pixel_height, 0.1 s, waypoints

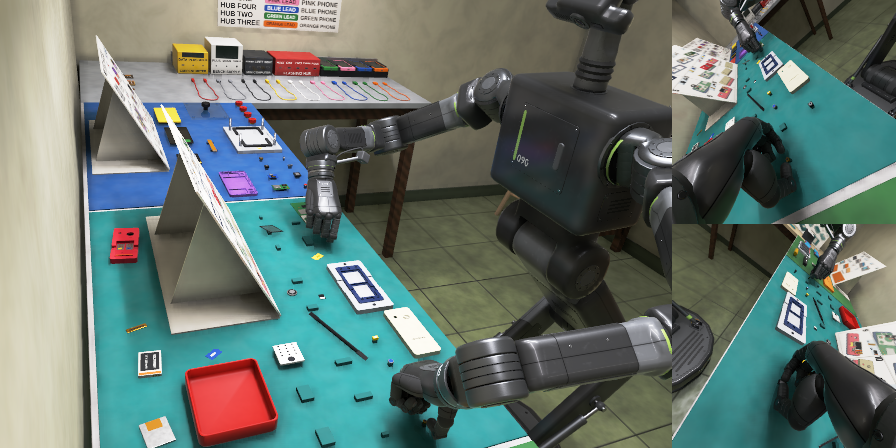R 52 629 1100, 0 100 0, 21 0 -98, 0, tips 18 37 106, 19 54 107, 6 44 64, -10 42 58, -22 41 52. L 203 624 584, 0 100 0, 39 0 -92, 6, tips 18 -31 106, 18 -62 108, 6 -43 74, -10 -40 66, -21 -39 60. Base. Camera 634, 6 47 88, 99 -12 0

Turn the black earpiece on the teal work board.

R326232024500499500501t500503498i500498498m500500500r500500501l500500500 L421423005501499500499t500499500i500500500m500500499r500500500l501500499 B500500500
